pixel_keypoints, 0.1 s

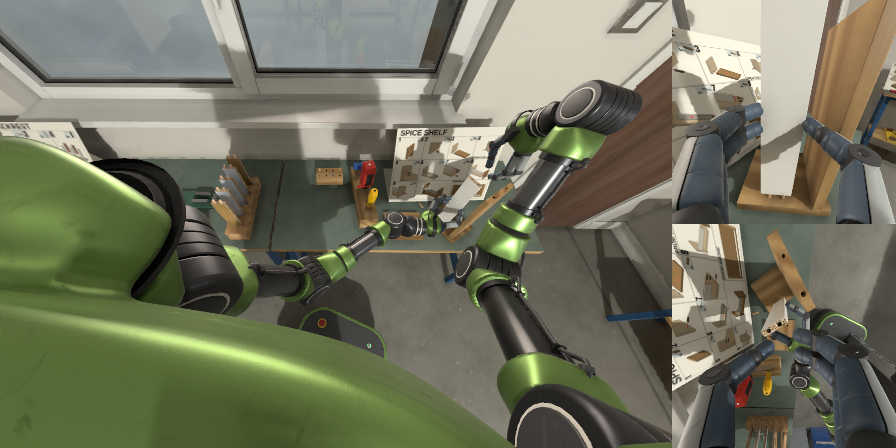R 426 -149 605, 0 47 88, 12 88 -47, 20, tips 0 -19 145, 12 18 147, -12 18 146. L 415 -62 788, 81 -52 26, 58 72 -38, 41, tips 0 28 144, 12 -30 147, -12 -30 146. Base. Camera 831, 0 -47 -88

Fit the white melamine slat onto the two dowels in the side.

R689362499651406503660427496t500500500i500500500m500500500 L591500507621480510610467503t500464484i500534486m500534486 B500500500
